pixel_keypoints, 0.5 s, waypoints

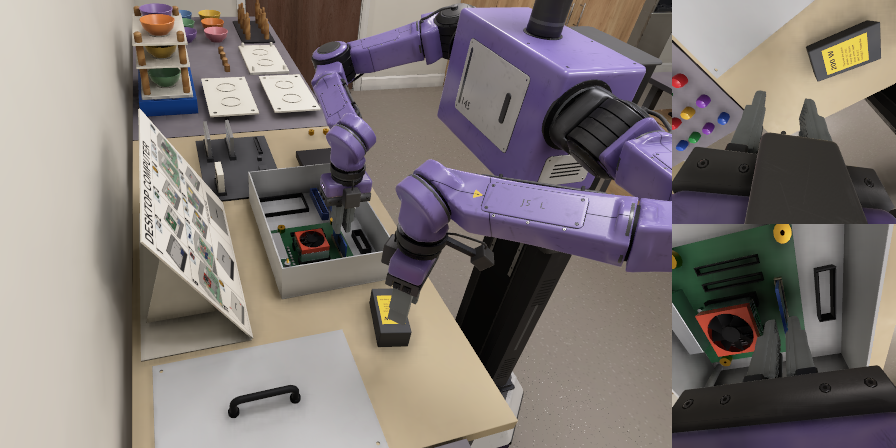R 12 2 1057, -8 78 62, 95 -13 29, 11. L 106 125 770, -8 77 63, 47 -53 71, 40. Base. Camera 740, 8 -78 -62

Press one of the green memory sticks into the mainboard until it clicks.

R481363527470442517486431533 L581533500 B500500500
